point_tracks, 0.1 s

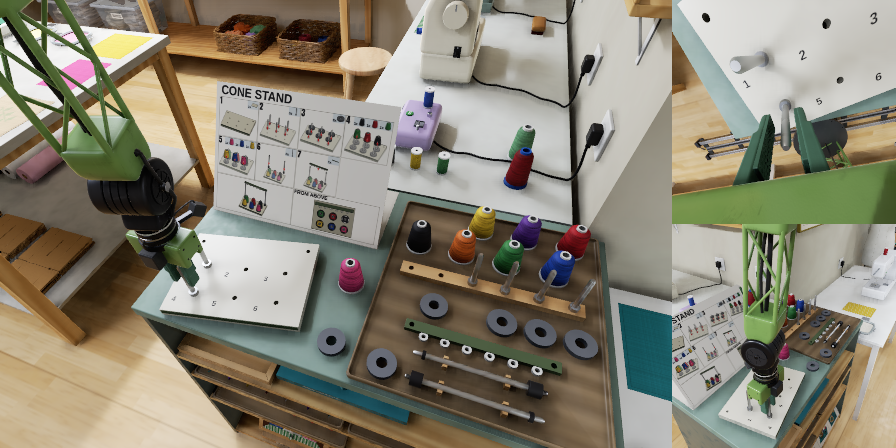R -287 108 769, 6 68 73, 94 22 -28, 26. Camera 683, -6 -68 -73
0: (162.7, 238.6, 0.682)
1: (176.1, 276.2, 0.776)
2: (196.1, 282.3, 0.763)

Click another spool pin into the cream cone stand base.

0: (161.4, 236.3, 0.677)
1: (175.0, 274.4, 0.771)
2: (195.1, 280.5, 0.758)
